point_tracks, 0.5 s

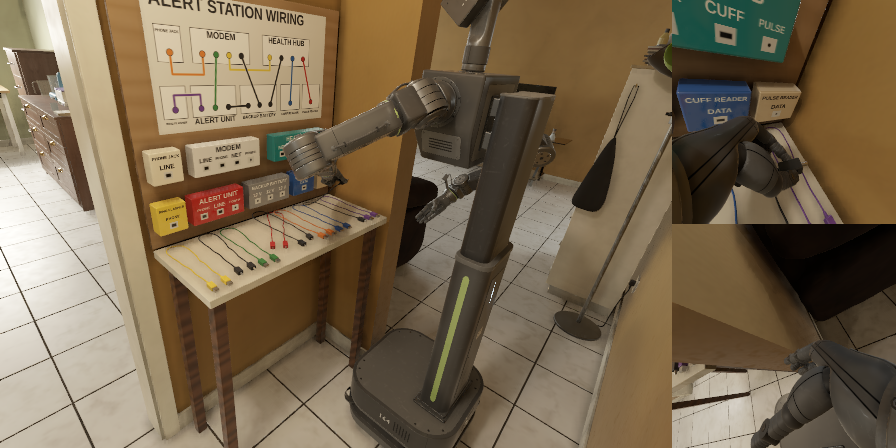R 367 -41 1432, -63 57 -52, -42 31 85, 81, tips 13 -10 103, 18 89 104, 3 89 105, -11 90 102, -24 88 86. L 25 -160 1295, 68 39 62, 59 21 -78, 4, tips 13 -28 104, 13 -51 105, 5 -38 52, -9 -35 47, -18 -35 43. Base. Camera 1386, 7 -90 -44
0: (438.4, 197.5, 1.495)
1: (432.5, 208.9, 1.389)
2: (416.7, 217.0, 1.475)
3: (0.013, -0.010, 0.103)
4: (0.018, 0.089, 0.104)
5: (0.003, 0.089, 0.105)
6: (-0.011, 0.090, 0.102)
7: (-0.024, 0.088, 0.086)
10: (318.8, 163.8, 1.220)
11: (343.6, 180.2, 1.286)
12: (339.7, 179.5, 1.304)
13: (0.013, -0.028, 0.104)
14: (0.013, -0.051, 0.105)
15: (0.005, -0.038, 0.052)
16: (-0.009, -0.035, 0.047)
17: (-0.018, -0.035, 0.043)
base: (0.000, 0.000, 0.000)

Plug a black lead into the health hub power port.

0: (438.4, 197.5, 1.495)
1: (432.5, 208.9, 1.389)
2: (416.8, 217.0, 1.475)
10: (307.0, 166.4, 1.172)
11: (331.0, 167.4, 1.262)
12: (327.0, 169.9, 1.274)
13: (0.015, -0.045, 0.097)
14: (0.016, -0.032, 0.098)
17: (-0.018, -0.035, 0.042)
